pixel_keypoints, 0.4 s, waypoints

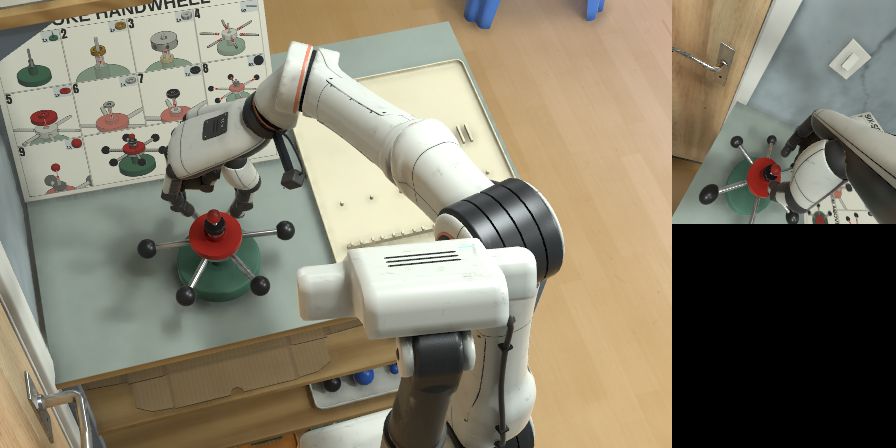R -178 -24 1525, -4 54 84, -100 -3 -3, 29, tips 21 31 176, 22 101 178, 9 62 105, -14 55 91, -31 56 82. Base. Camera 2333, 3 -54 -84

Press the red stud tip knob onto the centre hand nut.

R371396498396472498358471498t500500500i500500500m500500500r500501503l501500503 B500500500
